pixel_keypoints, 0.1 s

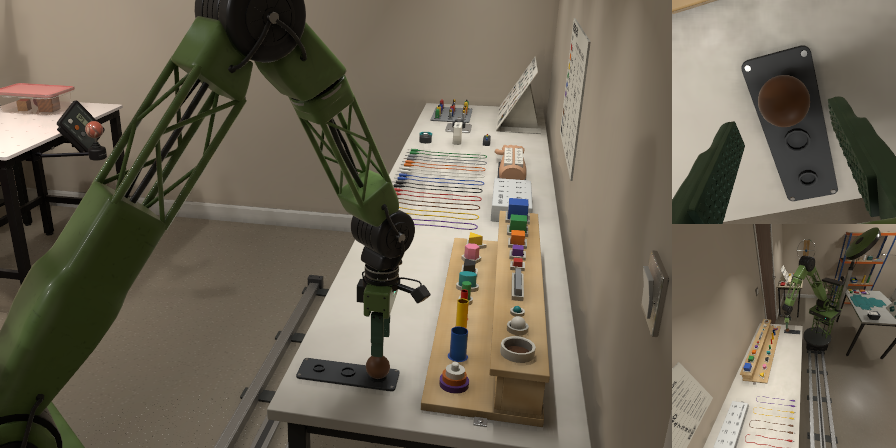R 86 231 1376, 1 92 38, -23 38 -90, 63. Base. Camera 826, 0 -92 -38

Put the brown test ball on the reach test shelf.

R542599503545664503537697503 B500500500
